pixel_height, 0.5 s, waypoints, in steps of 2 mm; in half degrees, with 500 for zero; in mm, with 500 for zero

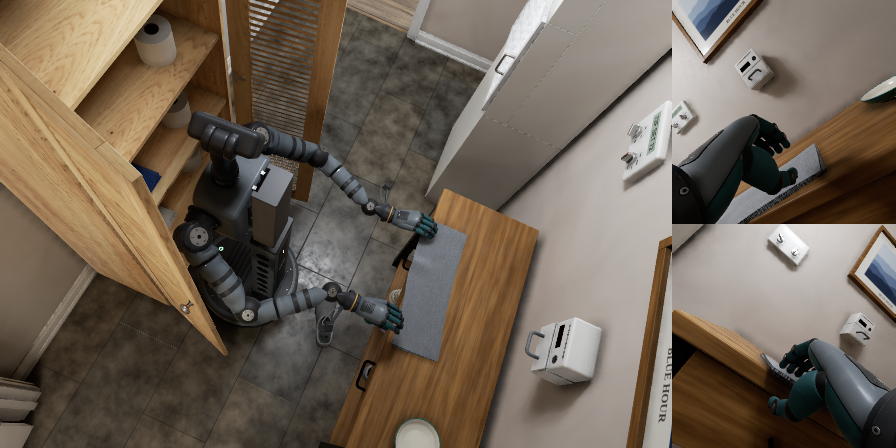R 541 1595 652, 76 59 -28, 55 -81 -21, 46, tips 15 16 124, 21 78 125, 4 78 125, -13 78 121, -27 81 110. L 377 1523 283, 69 67 -29, -62 74 26, 31, tips 15 -24 124, 21 -70 126, 4 -70 125, -13 -71 122, -28 -72 109. Camera 2402, 12 92 38, 99 -13 0

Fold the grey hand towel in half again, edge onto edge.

R424228403500500501490t500505500i500496500m500495500r500492500l500493500 L390328440500500500499t500499500i500500500m500500500r500500500l500500500
